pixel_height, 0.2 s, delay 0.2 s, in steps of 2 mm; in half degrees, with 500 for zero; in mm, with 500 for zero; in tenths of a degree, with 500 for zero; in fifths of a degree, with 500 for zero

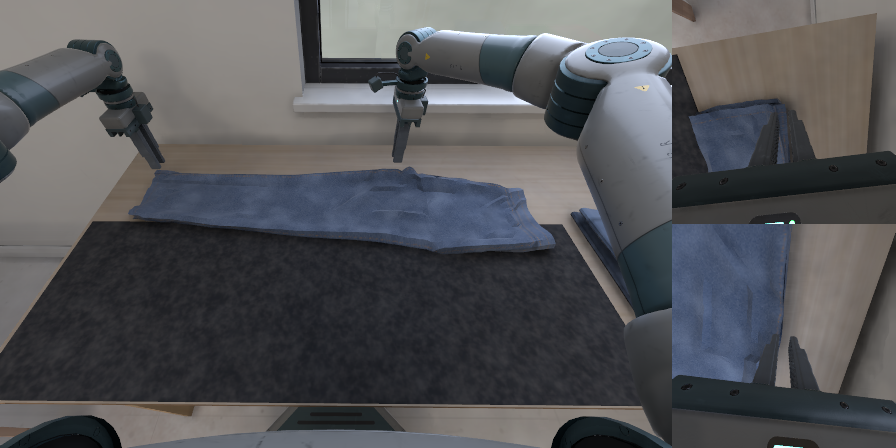R 171 490 627, 0 100 -7, 1 7 100, 16. L -498 505 617, 0 100 -4, 0 4 100, 16. Base. Head 0 52. Camera 561, 0 79 62, 100 0 0

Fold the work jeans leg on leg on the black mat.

R418141064503500500500 L146148053502500500500 B500500500
